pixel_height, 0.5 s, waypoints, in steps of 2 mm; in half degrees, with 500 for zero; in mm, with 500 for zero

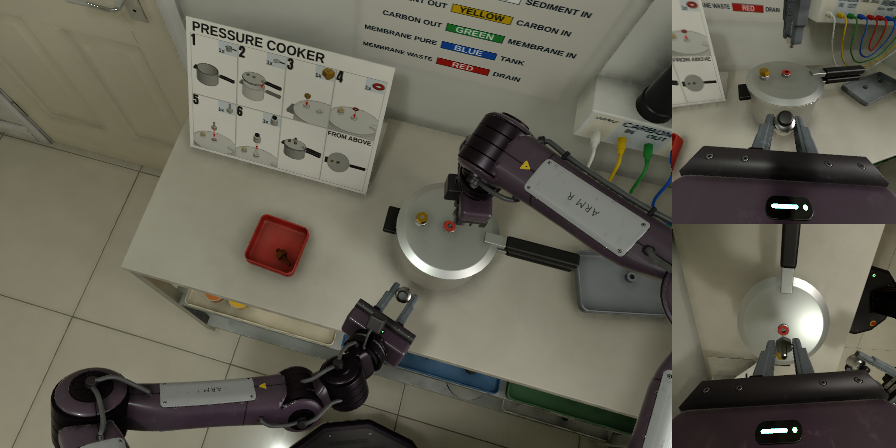R 224 872 348, 0 100 0, -11 0 -99, 23. L 123 936 210, 52 43 74, 82 -1 -57, 28. Camera 1912, 0 94 35, 100 0 0

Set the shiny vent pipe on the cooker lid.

R453219499500460501477 L402295488500500500492
